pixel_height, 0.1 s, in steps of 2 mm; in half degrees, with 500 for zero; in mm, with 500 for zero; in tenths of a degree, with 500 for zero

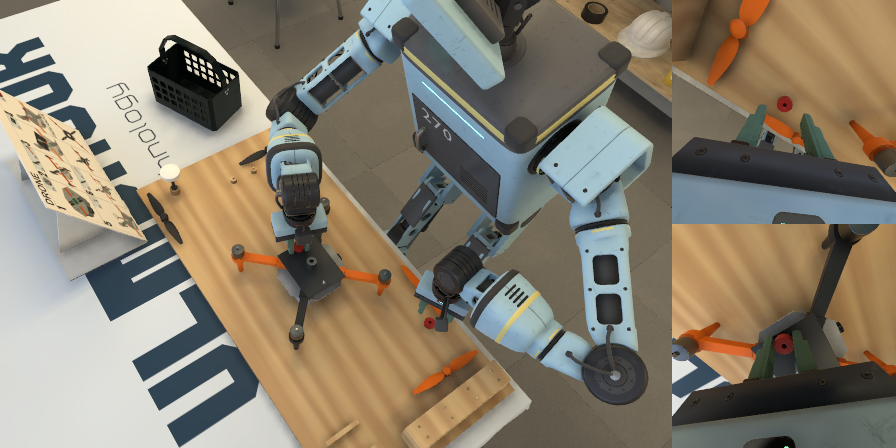R -8 1094 654, 0 100 0, 96 0 28, 25. L 296 1128 513, 0 100 1, -87 0 48, 48. Base. Camera 1946, 6 83 55, 100 -7 0

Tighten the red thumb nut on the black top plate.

R297245426500490500494 L434313409500500500500 B500500500
